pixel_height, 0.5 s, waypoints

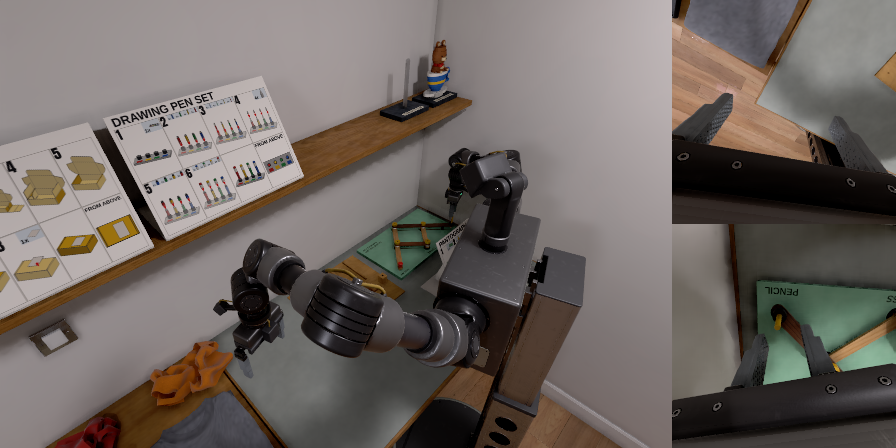R 521 1076 1523, 0 100 0, -49 0 -87, 38. L -197 770 546, 0 100 0, 49 0 87, 110. Base. Camera 1201, -2 59 80, 100 4 0

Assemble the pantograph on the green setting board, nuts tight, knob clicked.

R445208159500498500530 L264351430500500500500 B500500500
